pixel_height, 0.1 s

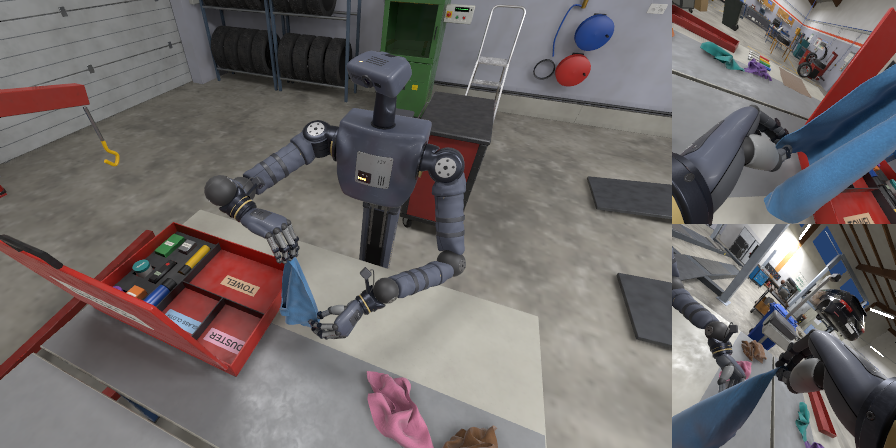R -109 568 518, 36 87 -32, 80 -47 -37, 0, tips 14 45 122, 21 57 126, 4 54 124, -13 50 122, -28 53 109. L -55 805 479, -90 37 21, 22 0 97, 0, tips 15 -43 122, 21 -56 125, 4 -57 124, -13 -53 122, -28 -55 109. Base. Camera 982, 1 67 74, 100 -1 0

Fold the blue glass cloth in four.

R289252415t502513494i499489496m500498499r500500500l500500500 Lt500503501i499502500m500499501r500501500l500501500 B500500500
